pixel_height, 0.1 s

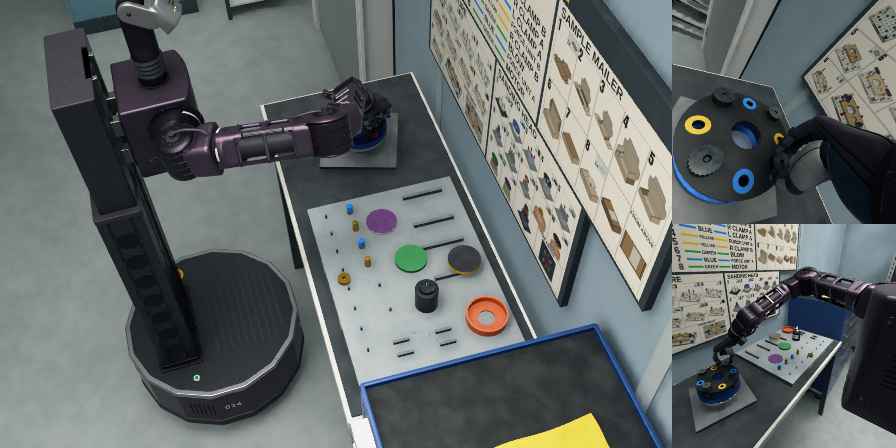R -5 1461 1486, -1 100 0, 61 0 79, 17, tips 12 25 104, 21 54 105, 6 55 105, -8 34 53, -17 33 48. Base. Camera 1577, -5 78 62, 100 7 0

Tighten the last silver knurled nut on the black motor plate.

R372122115500540500485t503517495i498491498m500491496r500500498l500500498
